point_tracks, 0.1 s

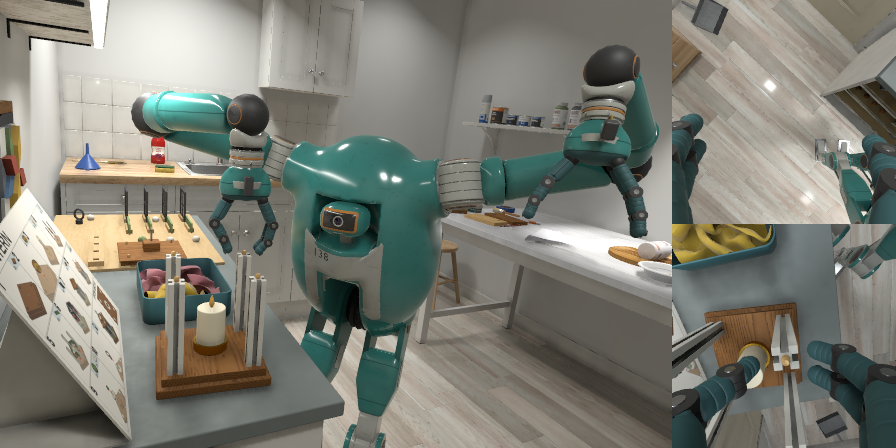R -171 39 839, -8 97 23, 95 0 32, 39, tips 0 -29 146, 12 27 147, -12 27 147. L 374 -9 688, -21 98 -5, -92 -18 36, 126, tips 0 75 145, 12 -74 147, -12 -74 147. Base. Camera 451, 10 -97 -23
0: (245.0, 179.7, 0.812)
1: (226.3, 244.2, 0.830)
2: (258.6, 243.8, 0.849)
3: (0.000, -0.029, 0.146)
4: (0.012, 0.027, 0.147)
5: (-0.012, 0.027, 0.147)
10: (596.3, 140.4, 0.694)
11: (530.0, 208.6, 0.714)
12: (637.2, 225.8, 0.662)
13: (0.000, 0.075, 0.145)
14: (0.012, -0.074, 0.147)
15: (-0.012, -0.074, 0.147)
base: (0.000, 0.000, 0.000)

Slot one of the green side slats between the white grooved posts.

0: (232.2, 166.0, 0.819)
1: (212.5, 230.1, 0.836)
2: (246.4, 230.2, 0.857)
3: (0.000, -0.030, 0.145)
4: (0.012, 0.029, 0.147)
5: (-0.012, 0.029, 0.147)
10: (596.3, 140.2, 0.694)
11: (530.0, 208.5, 0.714)
12: (637.1, 225.7, 0.662)
